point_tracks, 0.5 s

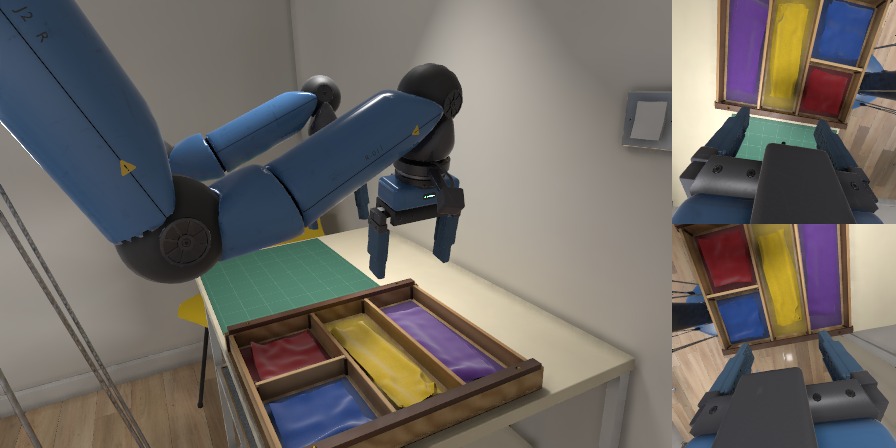R 104 48 636, -2 88 48, 92 -18 36, 94. L 5 -12 853, 15 98 12, -91 18 -37, 94. Base. Camera 1286, -7 -95 -31
0: (418.4, 178.3, 0.578)
1: (373.4, 266.3, 0.616)
2: (443.2, 249.3, 0.657)
10: (327.9, 152.8, 0.839)
11: (309.3, 222.3, 0.832)
12: (364.5, 211.6, 0.874)
base: (0.000, 0.000, 0.000)

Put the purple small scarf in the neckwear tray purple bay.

done
